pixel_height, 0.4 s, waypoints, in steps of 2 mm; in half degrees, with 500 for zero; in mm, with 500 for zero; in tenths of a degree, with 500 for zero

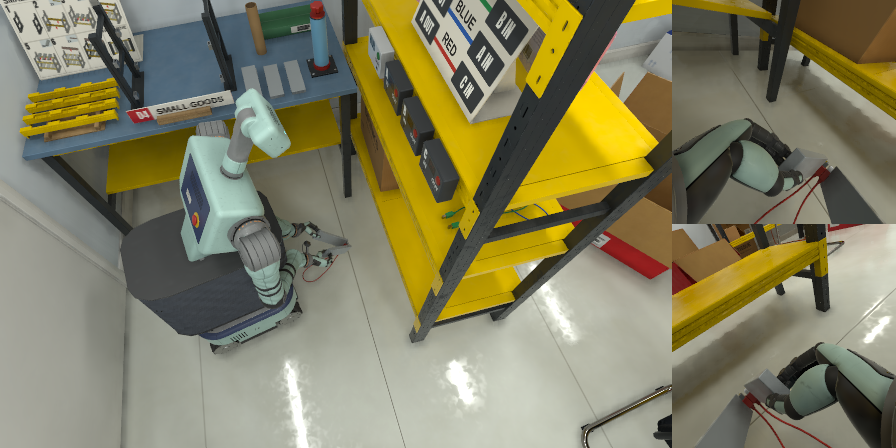R -108 1569 764, 35 52 78, 73 38 -57, 11, tips 13 27 104, 17 51 105, 4 52 105. L -151 1567 862, 76 59 -27, -6 -36 -93, 11, tips 14 -26 104, 18 -50 106, 3 -50 106. Base. Camera 1829, -4 86 50, 100 5 0

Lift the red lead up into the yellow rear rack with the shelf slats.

R329249138506499489489t500521492i500488496m500491496 L319231140505500488489t500479492i499513495m500508497 B500500500
